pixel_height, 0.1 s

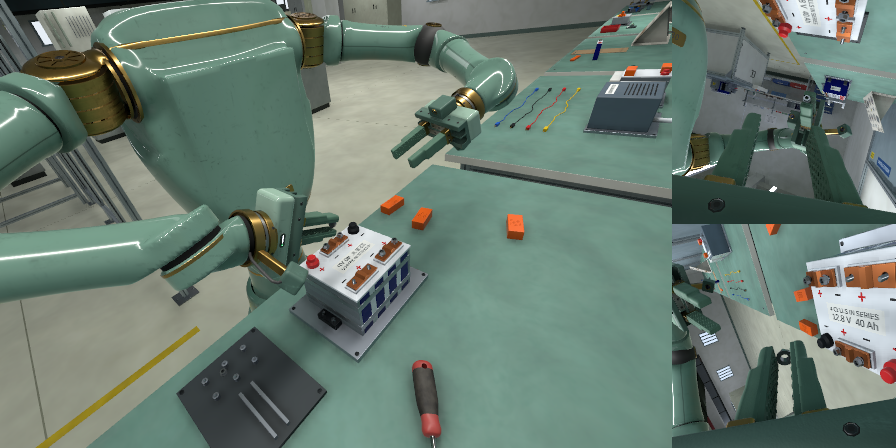R -53 263 382, 62 43 66, -31 90 -29, 12. L 95 224 513, -84 36 -41, 45 4 -89, 39. Base. Camera 504, -9 57 82, 99 15 0

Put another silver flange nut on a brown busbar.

R340212253511499488497 L402157280502490512498
